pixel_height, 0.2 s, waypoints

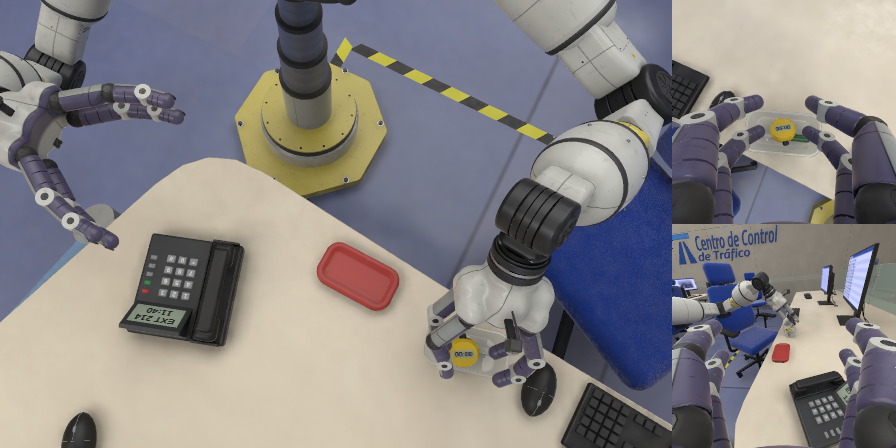R -324 720 305, 92 7 -38, -38 5 -92, 202, tips 29 -117 235, 29 116 235, -29 116 235, -29 -116 235. L 249 923 18, -8 83 -55, -99 0 15, 68, tips 29 47 234, 29 -47 234, -29 -47 235, -29 47 234. Camera 1031, 0 96 29, 100 0 0

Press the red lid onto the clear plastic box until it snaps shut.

R132169311 L474357130501510499501t500500500i500500500m500500500r500500500
